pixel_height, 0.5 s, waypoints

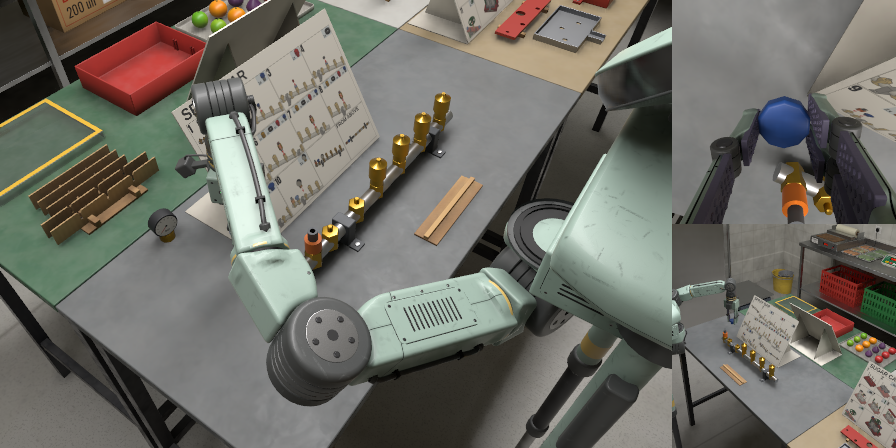R -156 711 629, -1 100 0, 14 0 99, 37. Base. Camera 830, 0 75 67, 100 0 0

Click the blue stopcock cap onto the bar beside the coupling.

R302204151500450499492 B500500500
